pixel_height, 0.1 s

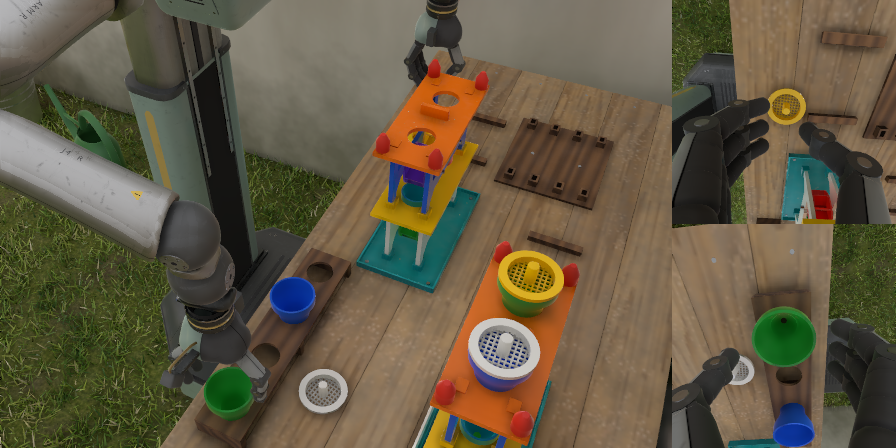R -164 830 494, 0 100 0, -89 0 45, 88, tips 0 -54 145, 23 52 147, 0 52 147, -23 52 147. L 194 797 1183, -1 100 1, 90 1 -44, 29, tips 0 24 145, 23 -22 147, 0 -22 147, -23 -22 146. Base. Camera 943, -1 72 69, 100 1 0

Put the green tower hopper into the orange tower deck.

R227383095500500500501t500500500i500500500m500500500r500500500 L433075146500500500499t500500500i500500500m500500500r500500500
